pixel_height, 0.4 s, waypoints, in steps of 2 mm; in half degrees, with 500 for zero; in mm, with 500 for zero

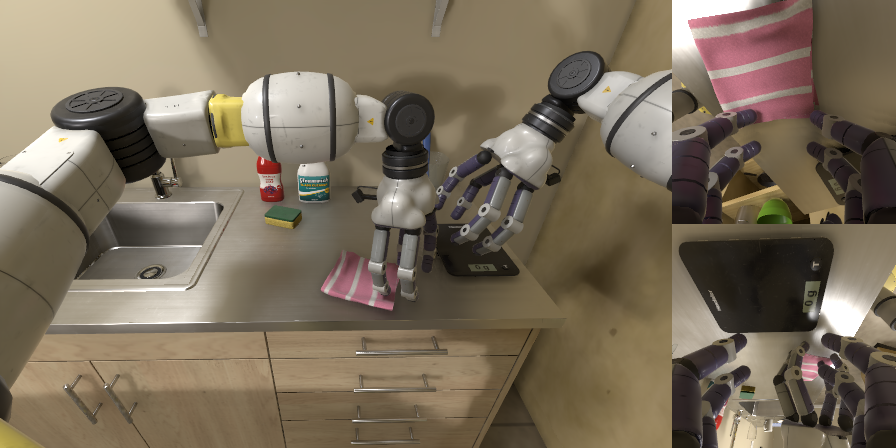R 285 385 614, -47 88 0, 0 0 -100, 120, tips 30 -72 235, 29 73 235, -29 72 235, -29 -72 235. L 158 467 528, 12 99 -9, 49 2 87, 84, tips 29 53 235, 29 -56 235, -29 -52 235, -29 53 235. Camera 1407, 0 54 84, 100 0 0

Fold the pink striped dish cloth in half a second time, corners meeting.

R458222511500500500501t500500500i500499500m500500500r500500500 L406273471499502500502t500503501i500501501m500500500r500500500
